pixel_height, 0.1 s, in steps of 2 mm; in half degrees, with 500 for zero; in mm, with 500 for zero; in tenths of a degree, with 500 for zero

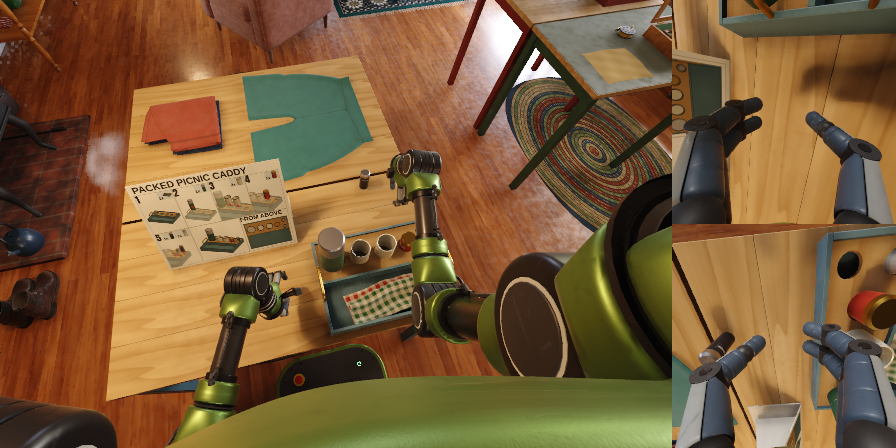R 190 826 539, 0 100 -1, 24 -1 -97, 41, tips 0 -29 145, 12 29 146, -12 28 147. L -153 885 245, 11 87 49, 25 45 -86, 48, tips 0 33 146, 12 -31 147, -12 -32 147. Base. Camera 1744, 0 89 46, 100 0 0

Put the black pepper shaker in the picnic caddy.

R378175458501489500501t500500500i500500500m500500500 L282289429500500500500t500500500i500500500m500500500 B500500500
